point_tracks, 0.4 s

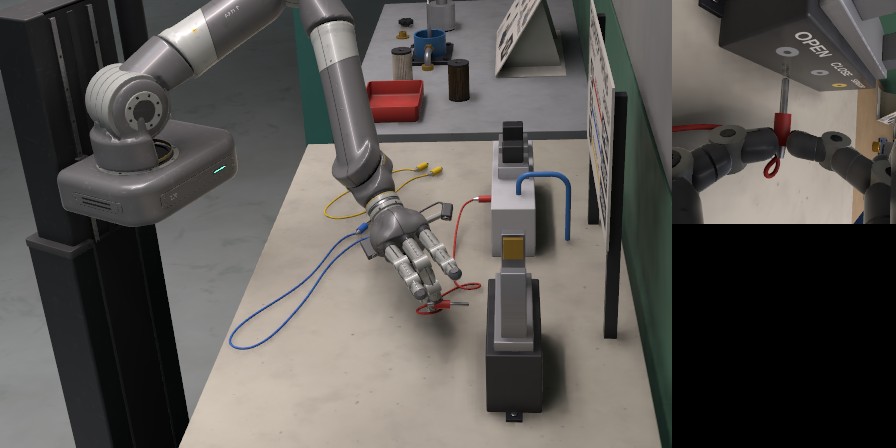R 162 125 1716, 42 80 -43, -12 -42 -90, 6, tips 0 -17 159, 30 101 174, 0 12 161, -30 94 176. Base. Camera 962, -8 -89 -45
0: (402.5, 240.9, 1.768)
1: (436.5, 304.0, 1.728)
2: (436.0, 298.3, 1.705)
3: (0.000, -0.017, 0.159)
4: (0.030, 0.101, 0.174)
5: (0.000, 0.012, 0.161)
6: (-0.030, 0.094, 0.176)
base: (0.000, 0.000, 0.000)

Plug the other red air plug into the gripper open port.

0: (412.1, 250.8, 1.761)
1: (446.7, 313.3, 1.716)
2: (446.0, 308.9, 1.698)
3: (0.000, -0.002, 0.149)
4: (0.030, 0.106, 0.171)
5: (0.000, -0.011, 0.146)
6: (-0.030, 0.092, 0.177)
